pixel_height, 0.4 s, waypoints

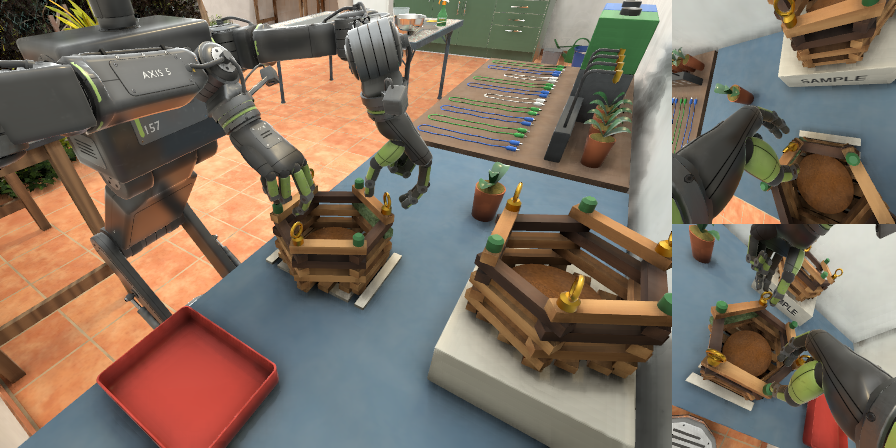R -91 335 489, 0 100 0, 83 1 -55, 34, tips 15 23 124, 24 71 126, 6 72 125, -10 40 66, -21 39 60. L 79 329 494, -34 94 -3, -93 -35 -9, 50, tips 15 -14 124, 24 -79 125, 6 -80 126, -10 -40 66, -21 -39 59. Base. Camera 482, -2 62 78, 100 3 0

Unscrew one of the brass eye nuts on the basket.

R287203141499500500502t502498501i500500500m500500500r500500500l500500500 L387194153499606500501t500500500i500500500m500500500r500500500l500500500 B500500500
